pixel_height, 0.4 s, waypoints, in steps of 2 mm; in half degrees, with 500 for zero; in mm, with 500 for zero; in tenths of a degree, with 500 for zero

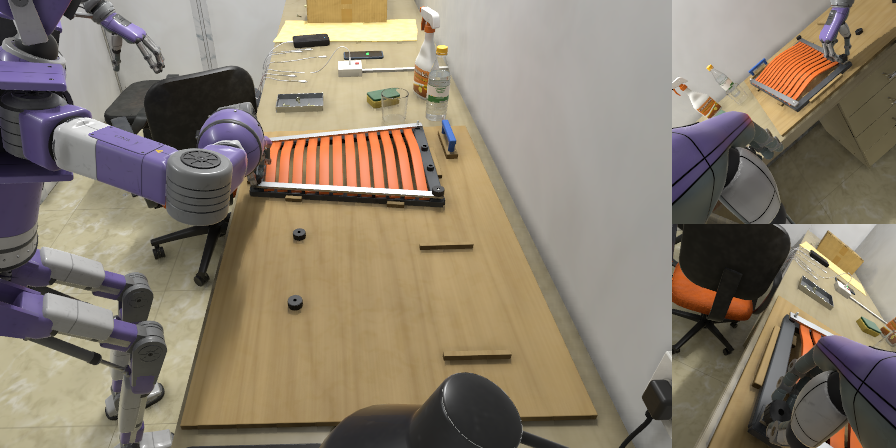R -211 649 1042, 0 100 0, 13 0 99, 18, tips 15 29 124, 24 63 125, 6 62 125, -10 43 55. L -553 495 1363, 0 100 1, -99 0 14, 96, tips 15 12 123, 21 -106 124, 4 -106 125, -13 -107 122. Base. Camera 1479, -2 61 79, 100 3 0

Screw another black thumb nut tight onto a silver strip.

R254177413499571500486t502519493i498488496m500494496r500500500 L136067492500499500500 B500500500
